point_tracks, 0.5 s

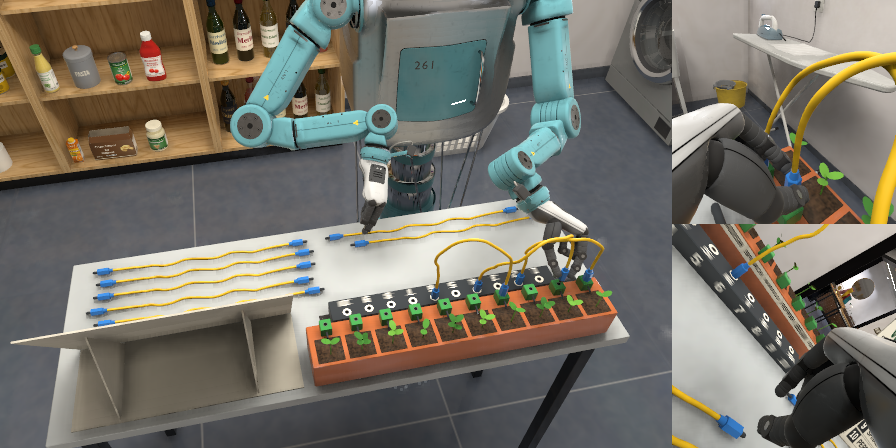R 64 -1 1256, -27 78 56, 2 59 -81, 13, tips 15 27 124, 15 66 125, 6 44 74. L 439 91 1093, -4 100 -1, -100 -4 6, 3, tips 17 -32 124, 18 -56 125, 7 -45 62. Base. Camera 987, -1 -69 -72
0: (381.1, 177.4, 1.189)
1: (363.7, 218.1, 1.270)
2: (364.6, 226.9, 1.243)
3: (0.015, 0.027, 0.124)
4: (0.015, 0.066, 0.125)
5: (0.006, 0.044, 0.074)
10: (566.4, 207.7, 1.094)
11: (558.1, 270.1, 1.093)
12: (570.6, 270.6, 1.092)
13: (0.017, -0.032, 0.124)
14: (0.018, -0.056, 0.125)
15: (0.007, -0.045, 0.062)
base: (0.000, 0.000, 0.000)

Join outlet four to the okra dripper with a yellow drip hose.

0: (381.0, 177.4, 1.189)
1: (363.6, 218.1, 1.270)
2: (364.5, 226.9, 1.243)
10: (565.2, 210.2, 1.098)
11: (558.2, 272.4, 1.098)
12: (568.8, 272.8, 1.097)
13: (0.019, -0.049, 0.119)
14: (0.019, -0.040, 0.118)
15: (0.007, -0.044, 0.063)
